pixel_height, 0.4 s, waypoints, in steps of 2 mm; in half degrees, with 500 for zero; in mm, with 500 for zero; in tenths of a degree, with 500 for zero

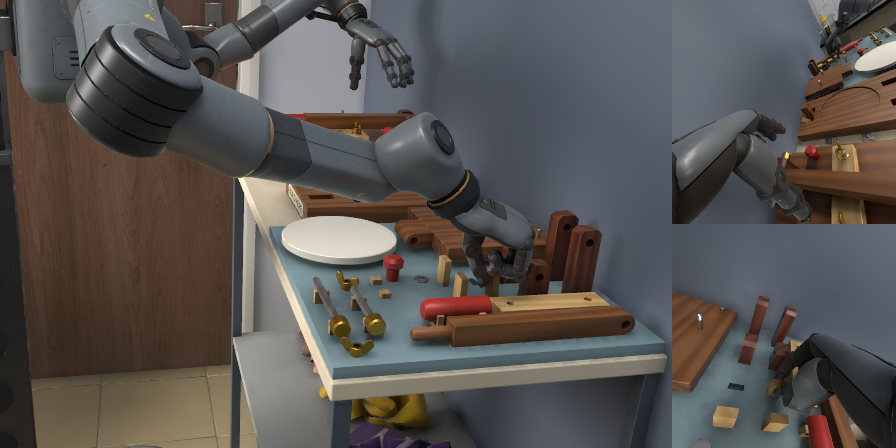R 229 395 915, 9 97 24, 99 -7 -7, 0, tips 17 34 123, 24 56 125, 6 44 75, -13 40 66. L 97 266 1583, 16 98 -14, -72 21 66, 96, tips 17 13 122, 29 -106 123, 6 -107 125, -18 -107 121. Base. Camera 1246, 2 34 94, 100 -6 0

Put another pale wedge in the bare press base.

R495269430t501508497i499492497m500500495r500500495 L375082490 B500500500
